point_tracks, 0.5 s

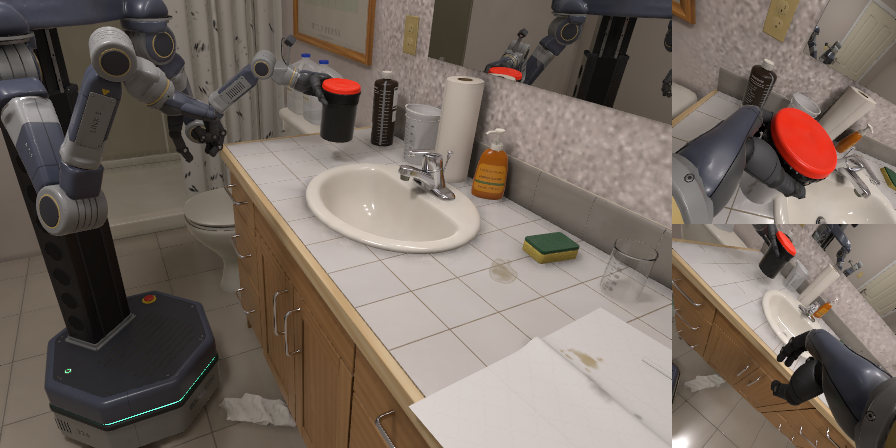R -270 -142 906, 3 84 54, 76 -37 54, 30, tips 15 24 124, 24 69 125, 6 70 125, -10 40 66, -22 39 59. L 8 -366 1338, 67 69 -25, -63 36 -69, 96, tips 13 14 122, 20 -104 125, 4 -99 126, -13 -97 121, -28 -95 107. Camera 1324, 3 -87 -49
0: (186.0, 90.5, 0.842)
1: (186.8, 154.8, 0.893)
2: (210.1, 147.4, 0.920)
3: (0.015, 0.024, 0.124)
4: (0.024, 0.069, 0.125)
5: (0.006, 0.070, 0.125)
6: (-0.010, 0.040, 0.066)
7: (-0.022, 0.039, 0.059)
10: (310.6, 72.5, 1.368)
11: (325.0, 101.3, 1.298)
12: (349.8, 94.4, 1.377)
13: (0.013, 0.014, 0.122)
14: (0.020, -0.104, 0.125)
15: (0.004, -0.099, 0.126)
16: (-0.013, -0.097, 0.121)
17: (-0.028, -0.095, 0.107)

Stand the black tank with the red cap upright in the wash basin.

0: (185.8, 90.6, 0.842)
1: (186.6, 154.9, 0.893)
2: (209.9, 147.5, 0.920)
3: (0.015, 0.025, 0.124)
5: (0.006, 0.069, 0.125)
7: (-0.022, 0.039, 0.060)
10: (319.7, 78.3, 1.276)
11: (331.5, 109.3, 1.204)
12: (359.3, 103.2, 1.268)
13: (0.020, -0.047, 0.120)
14: (0.021, -0.079, 0.130)
15: (0.004, -0.074, 0.124)
16: (-0.012, -0.090, 0.122)
